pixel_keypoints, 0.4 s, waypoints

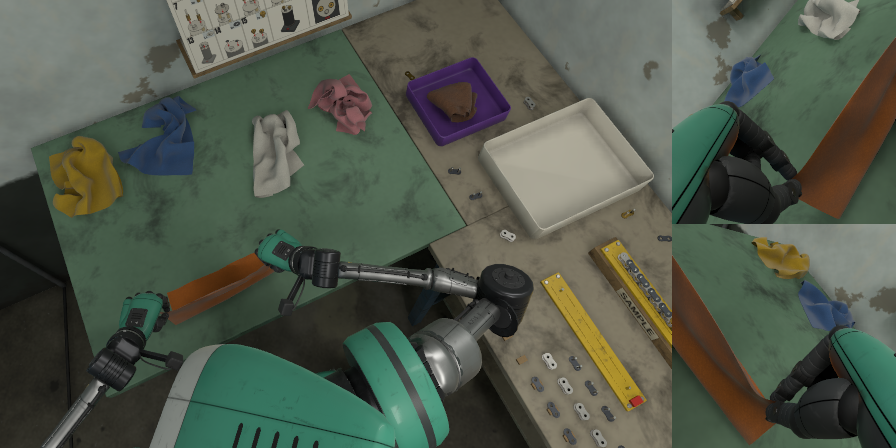R -146 89 1171, -18 28 94, -82 -58 2, 0, tips 15 40 126, 17 53 126, 6 45 63, -11 43 56, -22 42 51. L -369 190 1128, 1 19 98, -6 98 -19, 0, tips 15 -39 123, 17 -54 125, 6 -45 63, -10 -43 56, -22 -42 51. Base. Camera 2042, 0 -39 -92

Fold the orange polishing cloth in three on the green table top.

R434533502438560500431553501t501517494i503483494m500500500r500500500l501499500 L309620503329637500330623502t500491497i501509496m500500500r500500500l500500500
